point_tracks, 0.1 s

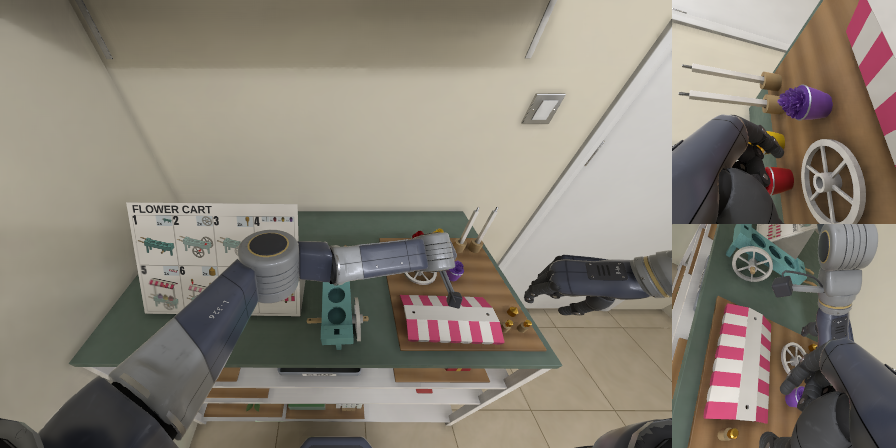R 409 155 453, 7 64 77, -90 -29 33, 25, tips 15 19 124, 15 75 125, 7 43 74, -10 40 66, -21 39 60. L 255 105 669, -20 31 93, -93 25 -28, 53, tips 15 0 125, 15 -91 126, 6 -44 74, -10 -40 66, -21 -39 59. Base. Head 0 41. Camera 605, 0 -75 -66
0: (595.3, 274.1, 0.361)
1: (561.0, 308.0, 0.446)
2: (533.3, 298.7, 0.461)
3: (0.015, 0.019, 0.124)
4: (0.015, 0.075, 0.125)
5: (0.007, 0.043, 0.074)
6: (-0.010, 0.040, 0.066)
7: (-0.021, 0.039, 0.060)
10: (452.3, 251.2, 0.558)
11: (413.7, 263.4, 0.659)
12: (434.6, 256.0, 0.680)
13: (0.015, 0.000, 0.125)
14: (0.015, -0.091, 0.126)
15: (0.006, -0.044, 0.074)
16: (-0.010, -0.040, 0.066)
17: (-0.021, -0.039, 0.059)
base: (0.000, 0.000, 0.000)
head: (0.000, 0.721)

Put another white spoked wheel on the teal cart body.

0: (595.2, 274.2, 0.362)
1: (561.0, 308.1, 0.446)
2: (533.4, 298.8, 0.461)
6: (-0.010, 0.040, 0.065)
7: (-0.022, 0.039, 0.059)
10: (450.2, 253.6, 0.571)
11: (414.7, 264.5, 0.674)
12: (431.4, 258.6, 0.691)
13: (0.015, -0.012, 0.124)
14: (0.015, -0.081, 0.126)
15: (0.006, -0.044, 0.073)
